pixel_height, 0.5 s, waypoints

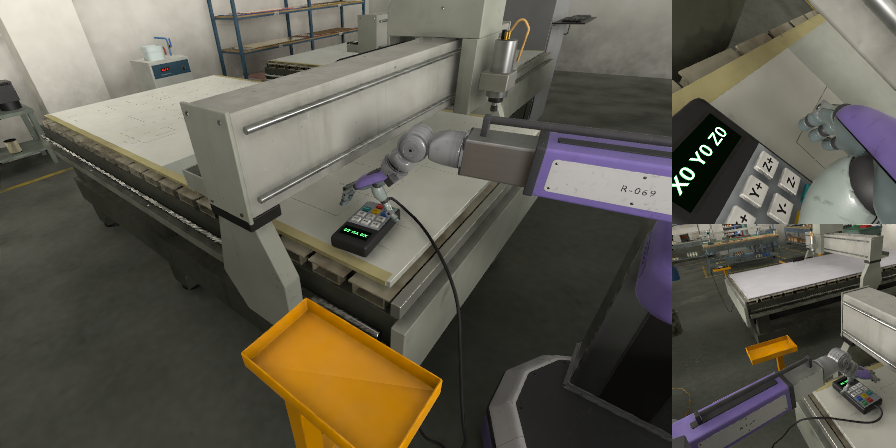R 55 490 773, 0 100 0, -83 0 56, 93, tips 15 -30 110, 21 122 106, 4 124 110, -12 124 108, -30 119 83. Camera 548, -3 56 83, 100 6 0

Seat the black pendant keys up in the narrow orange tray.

R367221028500498501500t500503504i500496504m500495504r500495503l501497503
